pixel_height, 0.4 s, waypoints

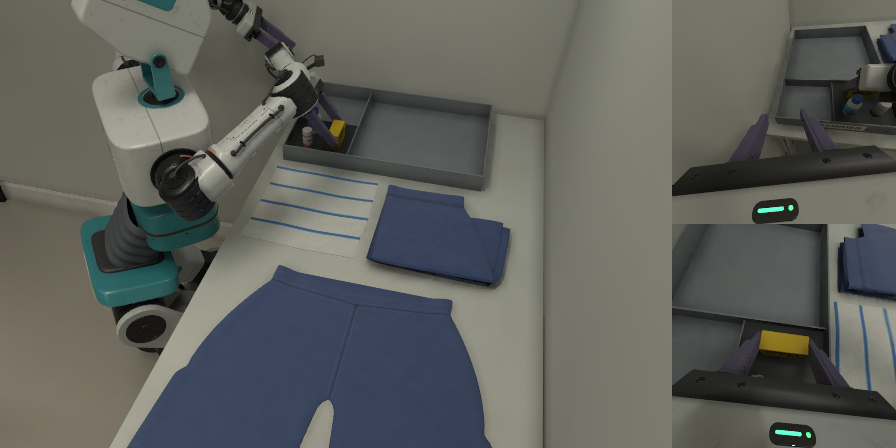R 7 956 1372, 58 80 -16, -26 -1 -97, 78. L -131 837 1621, 77 64 1, 0 1 -100, 60. Base. Camera 1009, 0 69 73, 100 -1 0

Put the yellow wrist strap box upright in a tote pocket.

R336134047500500500496 L289049172500500500500 B500500500
